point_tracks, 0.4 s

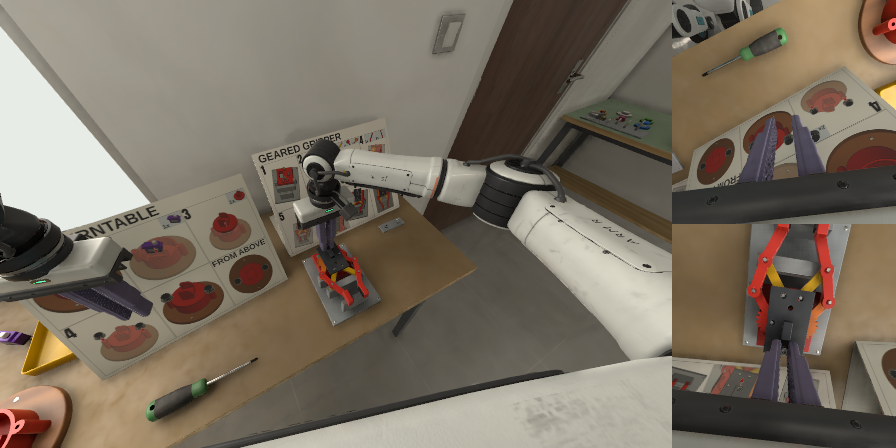R -25 55 607, 0 66 75, -89 35 -31, 10. L -357 151 396, 0 66 75, -98 16 -13, 21. Base. Head -10 49. Camera 568, 0 -66 -75
0: (324.1, 212.4, 0.517)
1: (330.6, 241.1, 0.612)
2: (320.6, 245.2, 0.602)
10: (73.8, 275.5, 0.307)
11: (120.5, 311.0, 0.394)
12: (146.0, 306.1, 0.399)
base: (0.000, 0.000, 0.000)
head: (-0.175, 0.848)

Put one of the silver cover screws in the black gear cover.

0: (324.1, 213.6, 0.520)
1: (328.9, 242.7, 0.613)
2: (322.3, 245.4, 0.607)
